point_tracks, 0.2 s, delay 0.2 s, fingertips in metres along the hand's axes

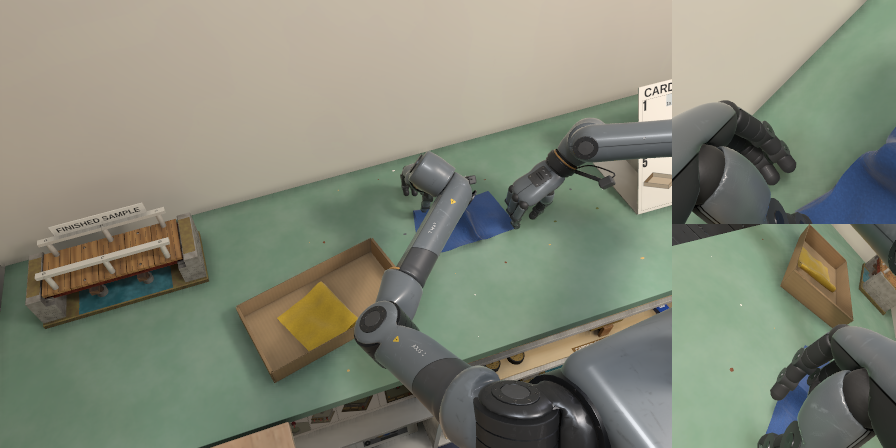R 421 -14 1200, 4 58 81, -93 32 -18, 17, tips 17 23 124, 26 70 125, 6 44 75, -13 40 67. L 207 -62 1294, 7 63 77, 12 76 -64, 37, tips 17 -20 124, 26 -73 125, 6 -73 125, -15 -73 121. Camera 1027, -7 -63 -77
0: (537.2, 182.1, 1.103)
1: (530.3, 214.0, 1.203)
2: (516.0, 219.1, 1.197)
3 thumb: (0.017, 0.023, 0.124)
4 index: (0.026, 0.070, 0.125)
5 middle: (0.006, 0.044, 0.075)
6 ring: (-0.013, 0.040, 0.067)
10: (423.7, 161.4, 1.202)
11: (423.3, 206.1, 1.276)
12: (418.1, 188.8, 1.312)
13 thumb: (0.017, -0.020, 0.124)
14 index: (0.026, -0.073, 0.125)
15 middle: (0.006, -0.073, 0.125)
16 ring: (-0.015, -0.073, 0.121)

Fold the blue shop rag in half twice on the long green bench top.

0: (537.2, 182.0, 1.103)
1: (530.4, 213.9, 1.203)
2: (515.9, 219.2, 1.197)
3 thumb: (0.017, 0.024, 0.124)
6 ring: (-0.013, 0.041, 0.066)
10: (423.8, 166.7, 1.216)
11: (422.9, 210.6, 1.290)
12: (418.9, 193.2, 1.326)
16 ring: (-0.015, -0.074, 0.121)
